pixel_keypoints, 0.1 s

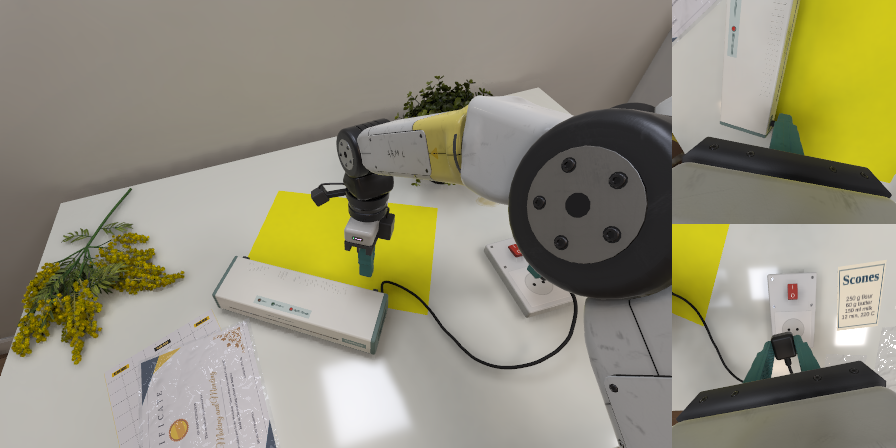R 368 70 623, 10 63 77, 90 -38 19, 35. L 59 87 692, 5 76 65, 34 -62 70, 0. Camera 678, -10 -63 -77

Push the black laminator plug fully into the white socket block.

R742481512708550517719545503 L530495500
